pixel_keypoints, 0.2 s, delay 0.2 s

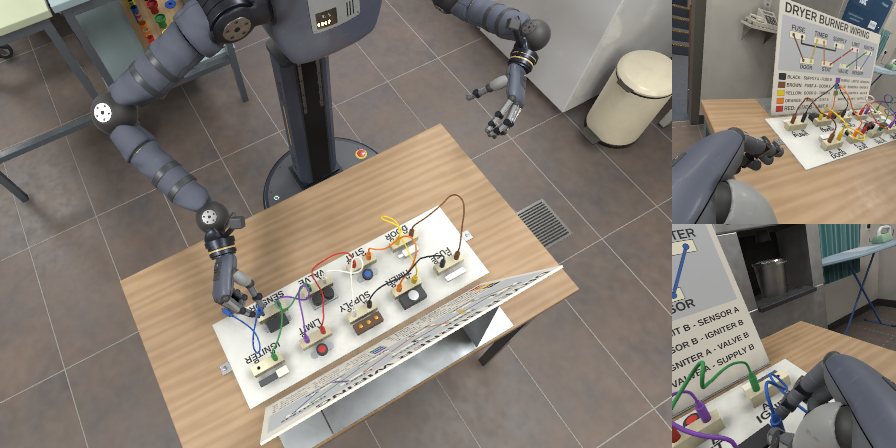R -171 185 1114, 68 64 35, -43 74 -52, 0, tips 14 36 124, 16 58 126, 6 45 63, -10 43 56, -22 42 51. L 352 -271 1240, -74 52 43, -27 -81 53, 96, tips 15 12 123, 21 -106 124, 4 -106 125, -13 -107 122, -28 -104 102. Camera 1131, -4 -46 -89

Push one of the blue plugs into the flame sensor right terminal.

R381575504424622501421629504t501508498i501492497m500500501r500500500l501499501 L686286500633309500652358500
